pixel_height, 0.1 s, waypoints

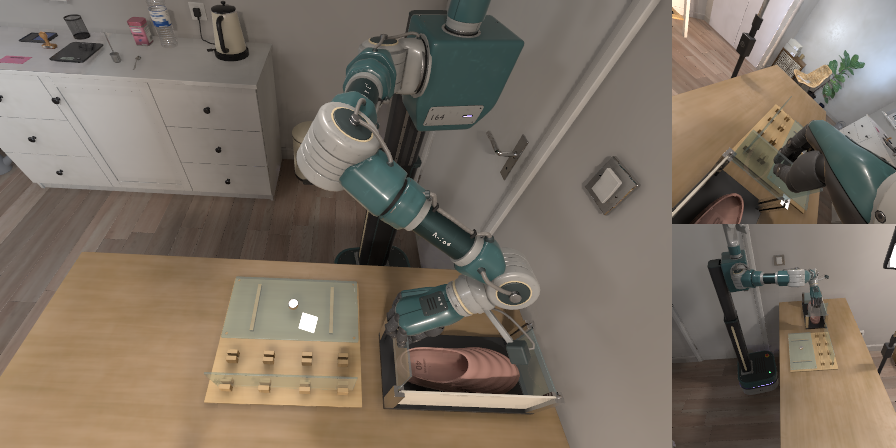R 159 586 208, -10 99 -1, -99 -10 -12, 0, tips 17 40 124, 22 53 126, 5 51 125, -12 50 121, -27 49 109. Base. Camera 802, 4 77 64, 100 -5 0

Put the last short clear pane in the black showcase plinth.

R397348157500501500500t502536480i497476488m500493495r500497498l500499500
